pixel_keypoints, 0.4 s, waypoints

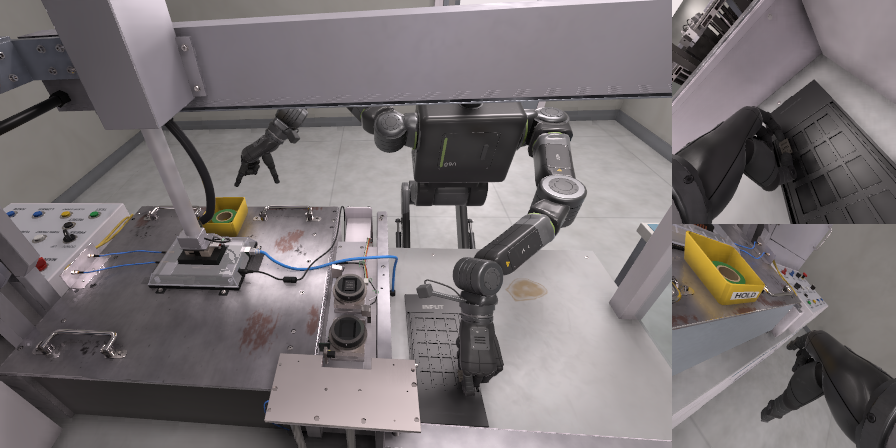R -234 -126 1049, -9 81 57, -94 12 -32, 72, tips 15 -12 123, 15 105 124, 6 44 74, -10 40 66, -21 39 59. L 265 319 735, 7 78 62, 9 -62 78, 11, tips 17 -28 107, 18 -64 108, 7 -44 64, -10 -42 58, -22 -41 52. Camera 1488, -6 -78 -62

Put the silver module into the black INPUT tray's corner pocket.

R419378500437434501403437499t501500501i500500500m500500499r500500500l500500500 L637681503625723497627737508t500498498i501506497m500500500r500499499l500500500
